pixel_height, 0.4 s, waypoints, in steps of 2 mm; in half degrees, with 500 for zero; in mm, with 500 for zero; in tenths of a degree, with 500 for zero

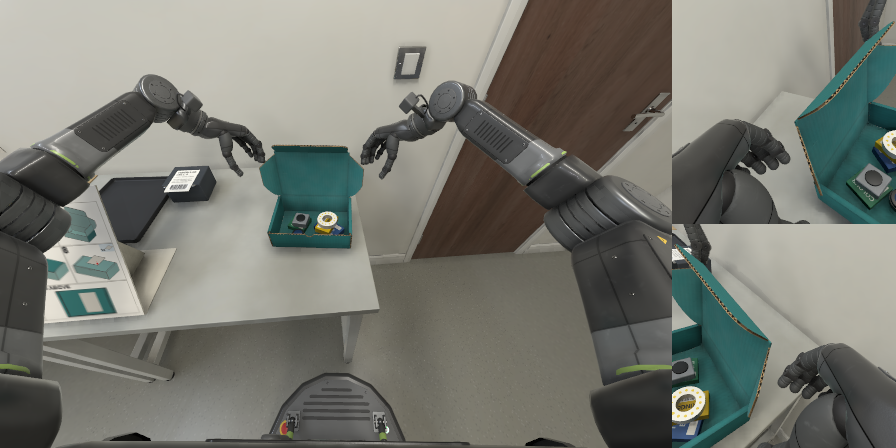R 101 345 515, -32 93 -20, -52 0 85, 59, tips 15 9 125, 21 82 126, 4 85 125, -12 85 121, -27 84 109. L -231 345 524, 31 93 -20, -56 1 -83, 60, tips 15 -8 124, 21 -81 126, 4 -84 125, -12 -86 122, -27 -85 110. Base. Camera 1384, 0 75 67, 100 0 0

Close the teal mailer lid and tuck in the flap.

R360160516499499503490t500505500i500495500m500492500r500493500l500496500 L265159517498502497488t500492500i500504500m500506500r500508500l499505499 B500500500
